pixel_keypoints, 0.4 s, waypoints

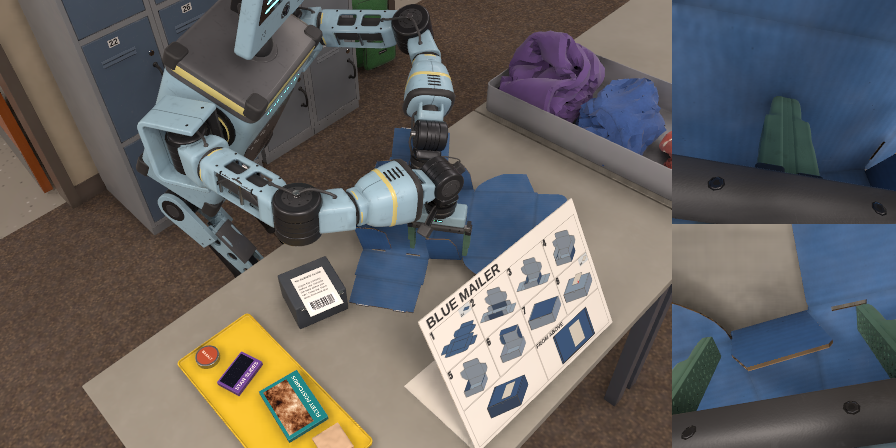R 235 49 1502, 9 69 72, -96 -13 24, 108. L 196 -33 1645, -11 83 54, -28 50 -82, 0. Base. Camera 1188, -9 -69 -72

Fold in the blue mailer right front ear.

R598469494619532500563514493 L585421504576486504577480504 B500500500
